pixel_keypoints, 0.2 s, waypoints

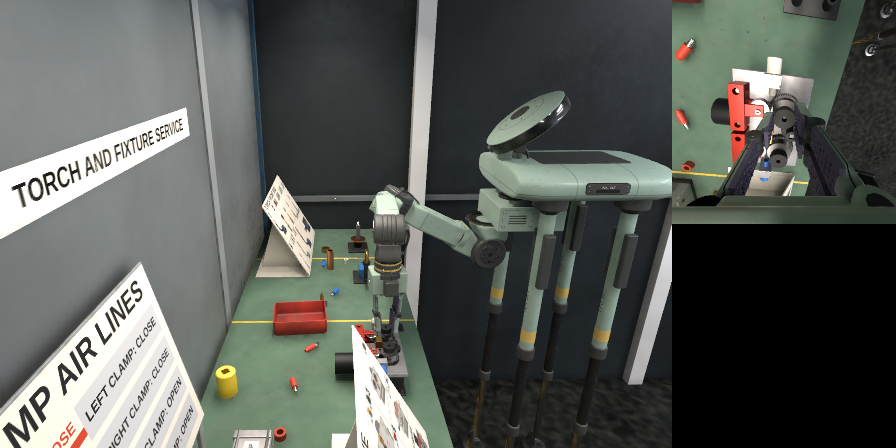R 121 242 1080, 1 94 35, 99 -5 11, 25. Base. Camera 730, -1 -94 -35

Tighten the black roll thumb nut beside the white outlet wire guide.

R550580500536648498559644503 B500500500
